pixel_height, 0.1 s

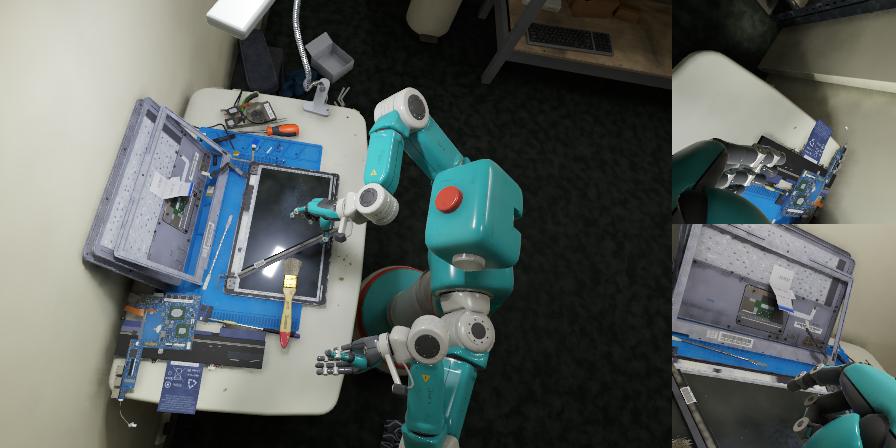R 35 737 285, -33 88 -34, -79 -6 61, 46, tips 10 -7 79, 10 69 80, 4 29 49, -7 27 43, -14 26 39. L 66 660 33, -99 -10 0, 10 -96 26, 63, tips 10 8 81, 14 -69 82, 3 -70 83, -8 -70 80, -19 -69 68. Camera 862, 11 92 37, 99 -12 0

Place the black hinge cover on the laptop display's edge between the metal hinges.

R306228123501502499499t500501499i500498498m500500500r500500500l500500500 L325361203
